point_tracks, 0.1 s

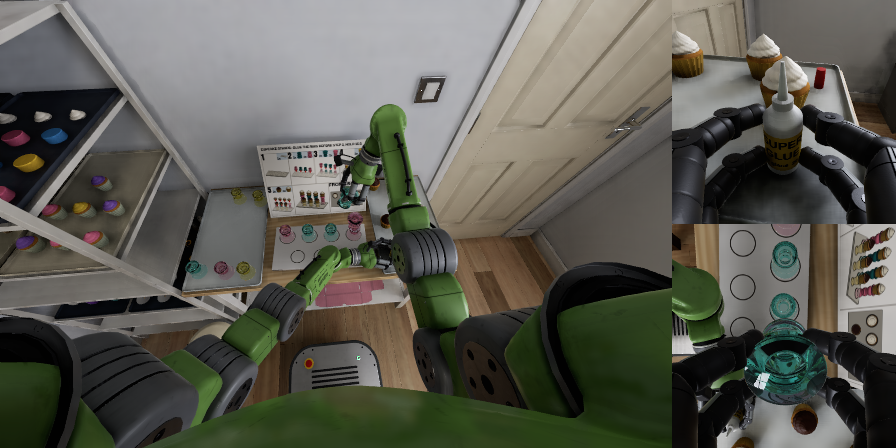R 41 -94 716, -31 54 78, -9 -83 54, 26, tips 19 -21 146, 18 21 146, -18 22 146, -18 -21 146. L 218 109 853, 94 -5 32, 22 82 -53, 22, tips 18 18 147, 18 -20 147, -18 -20 147, -18 19 147. Base. Camera 811, 0 -55 -84
0: (363.3, 165.8, 0.623)
1: (348.9, 199.3, 0.704)
2: (347.1, 188.3, 0.729)
3: (0.019, -0.021, 0.146)
4: (0.018, 0.021, 0.146)
5: (-0.018, 0.022, 0.146)
6: (-0.018, -0.021, 0.146)
10: (363.8, 254.6, 0.814)
11: (394.2, 256.6, 0.841)
12: (390.3, 246.8, 0.864)
13: (0.018, 0.018, 0.147)
14: (0.018, -0.020, 0.147)
15: (-0.018, -0.020, 0.147)
16: (-0.018, 0.019, 0.147)
base: (0.000, 0.000, 0.000)

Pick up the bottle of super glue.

0: (363.2, 165.7, 0.622)
1: (348.5, 197.4, 0.707)
2: (347.3, 189.8, 0.724)
3: (0.018, -0.010, 0.142)
4: (0.018, 0.005, 0.141)
5: (-0.018, 0.003, 0.140)
6: (-0.018, -0.003, 0.139)
10: (364.1, 253.3, 0.805)
11: (394.1, 253.6, 0.837)
12: (391.5, 247.2, 0.852)
13: (0.018, 0.013, 0.146)
14: (0.018, -0.014, 0.145)
15: (-0.018, -0.012, 0.145)
16: (-0.018, 0.012, 0.145)
